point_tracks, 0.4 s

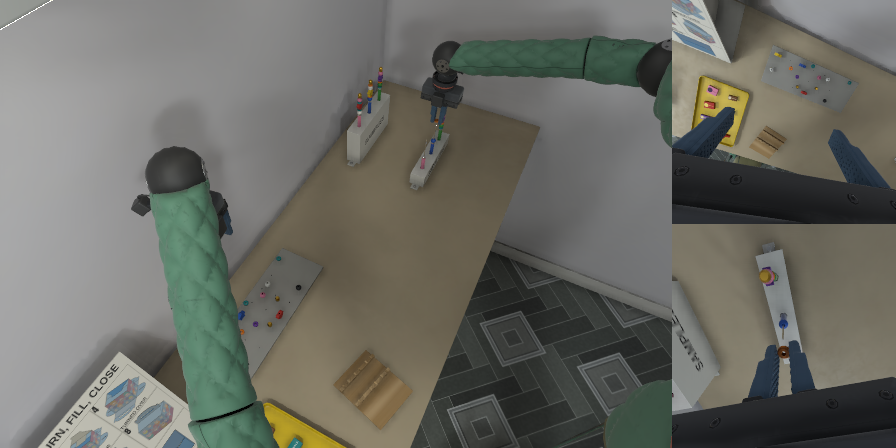R 309 -321 1401, 3 60 80, 88 36 -30, 13. L -230 55 844, 2 60 80, 33 -76 56, 110. Base. Camera 1123, -2 -60 -80
0: (442.5, 84.9, 1.305)
1: (431.0, 116.3, 1.406)
2: (441.3, 119.5, 1.396)
10: (192.4, 212.3, 0.748)
11: (226.5, 226.1, 0.880)
12: (192.1, 282.2, 0.807)
base: (0.000, 0.000, 0.000)

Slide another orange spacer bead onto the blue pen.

0: (442.4, 86.0, 1.312)
1: (431.4, 117.3, 1.412)
2: (440.9, 120.3, 1.403)
10: (192.4, 212.1, 0.749)
11: (226.5, 225.8, 0.881)
12: (192.1, 281.9, 0.808)
